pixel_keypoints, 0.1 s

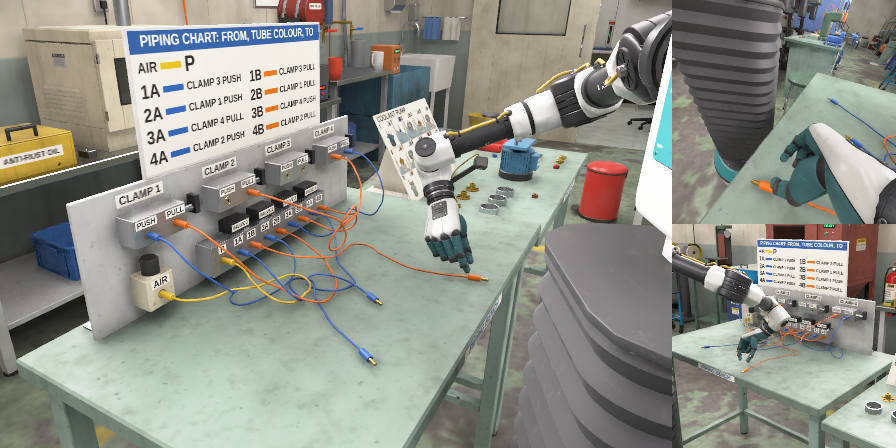R 271 79 1068, 44 88 17, -38 35 -86, 14, tips 15 27 124, 15 67 126, 6 44 74, -10 40 66, -21 39 59. Base. Camera 528, 1 -92 -38

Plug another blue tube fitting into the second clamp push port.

R612478511637550513634561508t500499500i500500500m500500500r500500500l500500500
